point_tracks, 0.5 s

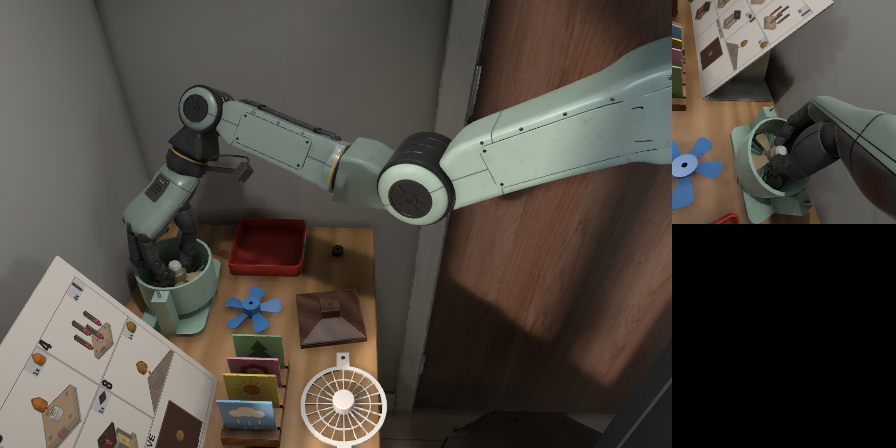R -272 66 831, 0 76 66, -74 44 -51, 14, tips 22 39 149, 31 72 150, 8 72 150, -14 51 68. Base. Camera 1426, 0 -76 -65
0: (156.4, 206.5, 0.753)
1: (182.1, 257.3, 0.840)
2: (163.6, 267.1, 0.823)
3: (0.022, 0.039, 0.149)
4: (0.031, 0.072, 0.150)
5: (0.008, 0.072, 0.150)
6: (-0.014, 0.051, 0.068)
base: (0.000, 0.000, 0.000)

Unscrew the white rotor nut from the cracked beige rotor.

0: (155.8, 206.1, 0.752)
1: (178.7, 259.7, 0.834)
2: (167.0, 264.2, 0.827)
3: (0.015, 0.052, 0.145)
4: (0.030, 0.066, 0.148)
5: (0.008, 0.064, 0.147)
